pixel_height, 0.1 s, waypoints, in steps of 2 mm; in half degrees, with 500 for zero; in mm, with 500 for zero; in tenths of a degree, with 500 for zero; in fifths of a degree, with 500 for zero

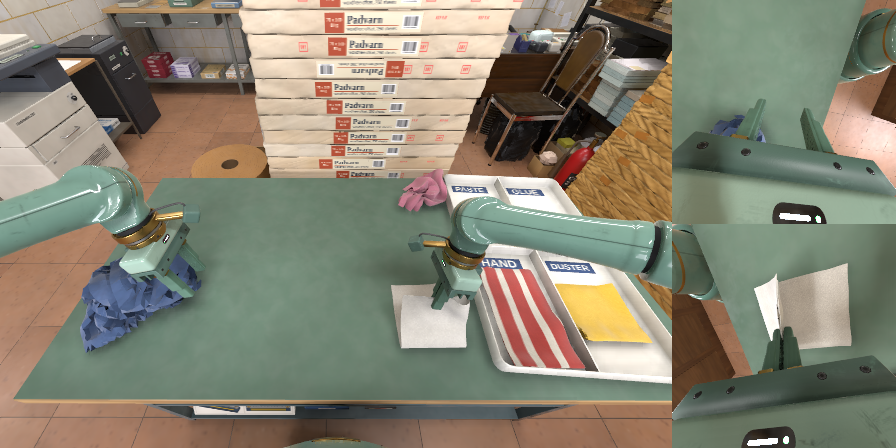R 213 539 265, -14 96 -24, 0 24 97, 2. L -277 461 275, 25 96 -8, 0 -8 -100, 50. Base. Head 0 48. Camera 1455, 0 74 67, 100 0 0

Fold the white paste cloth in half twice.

R432294451483500500498 L191277497499500499500 B500501500 E496500
